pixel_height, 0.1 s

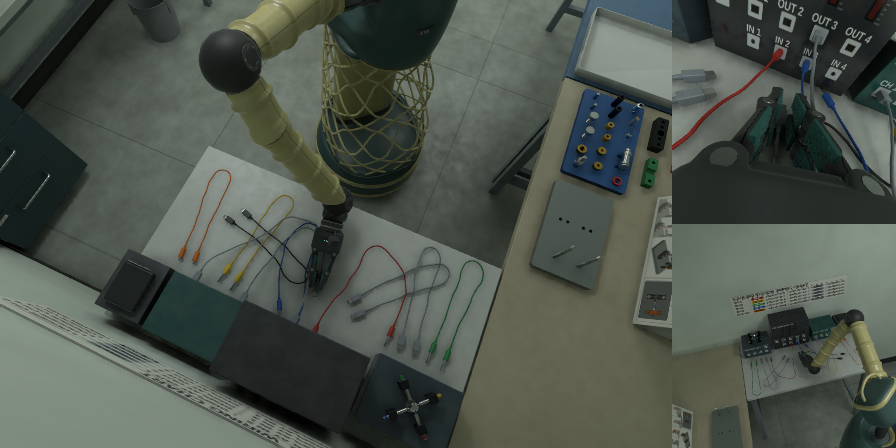R -28 1144 223, -23 34 -91, -97 0 25, 15. Base. Camera 1175, 2 95 32, 100 -2 0

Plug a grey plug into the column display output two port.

R318280049500502501493 B500500500
